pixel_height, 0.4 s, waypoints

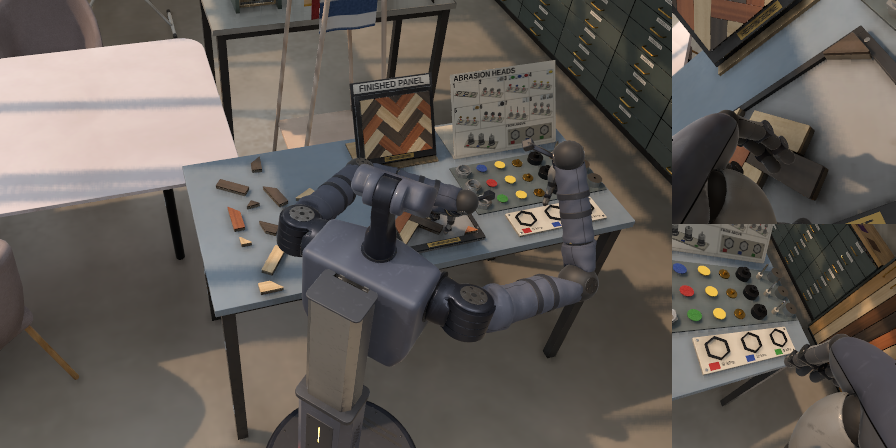R 637 1170 1289, 0 100 0, 52 0 85, 96, tips 15 -12 123, 21 106 124, 4 106 125, -13 107 122, -28 104 102. L 400 1469 1438, 1 100 0, 42 0 -91, 48, tips 15 -15 124, 24 -78 125, 6 -78 125, -10 -40 66, -21 -39 60. Base. Camera 1530, 3 72 69, 100 -5 0

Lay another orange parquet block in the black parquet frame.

R552188361500500500500t500500500 L387227061500481501501t500500500i500500500m500500500r500500499l500500500 B500500500
